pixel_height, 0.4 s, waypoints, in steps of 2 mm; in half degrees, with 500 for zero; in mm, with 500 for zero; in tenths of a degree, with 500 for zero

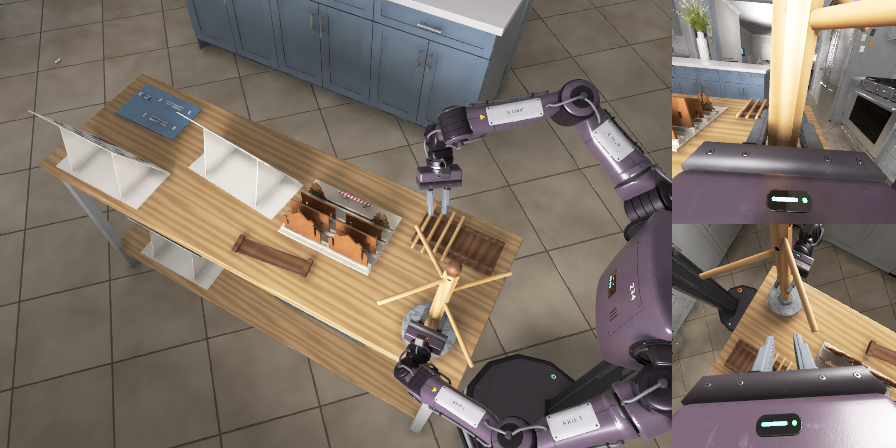R 254 1133 772, 4 88 -47, -100 0 -9, 27. L 269 1360 580, 46 0 89, 89 1 -46, 38. Base. Camera 2375, -2 84 54, 100 2 0

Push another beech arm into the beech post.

R440194604500518500500 L437308507499501499490 B500500499
